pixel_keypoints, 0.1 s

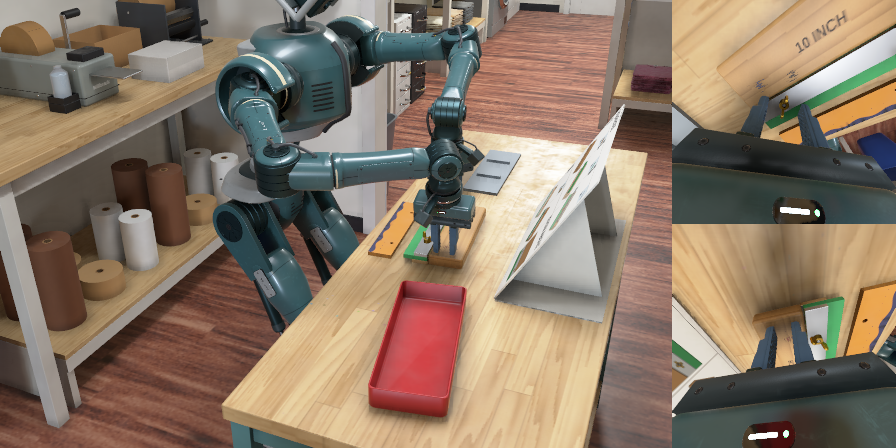R 218 45 1469, 11 77 63, -93 -14 33, 22. L 241 -49 1629, 3 89 46, -91 21 -35, 42. Base. Camera 760, -3 -89 -46

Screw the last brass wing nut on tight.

R606465501616538501596533501 L609391500603467504612465495 B500500500
